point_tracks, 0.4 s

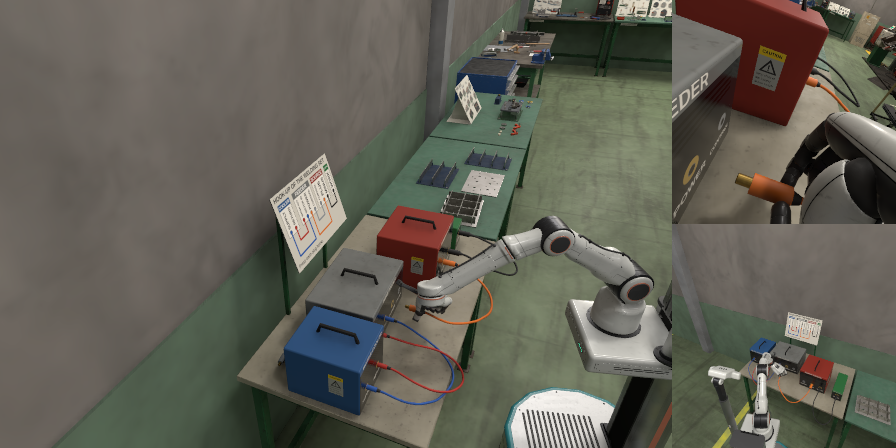R 321 340 1838, -18 74 65, 56 -47 68, 7, tips 25 45 154, 26 83 157, 9 64 89, -15 61 79, -31 60 72. Base. Camera 1318, -3 -85 -52
0: (429.2, 292.3, 1.759)
1: (417.8, 314.7, 1.828)
2: (421.0, 310.5, 1.847)
3: (0.025, 0.045, 0.154)
4: (0.026, 0.083, 0.157)
5: (0.009, 0.064, 0.089)
6: (-0.015, 0.061, 0.079)
7: (-0.031, 0.060, 0.072)
base: (0.000, 0.000, 0.000)

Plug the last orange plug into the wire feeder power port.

0: (425.2, 290.9, 1.766)
1: (414.5, 313.1, 1.836)
2: (416.7, 309.9, 1.850)
3: (0.027, 0.065, 0.145)
4: (0.030, 0.064, 0.146)
5: (0.009, 0.063, 0.090)
6: (-0.015, 0.062, 0.079)
7: (-0.030, 0.059, 0.072)
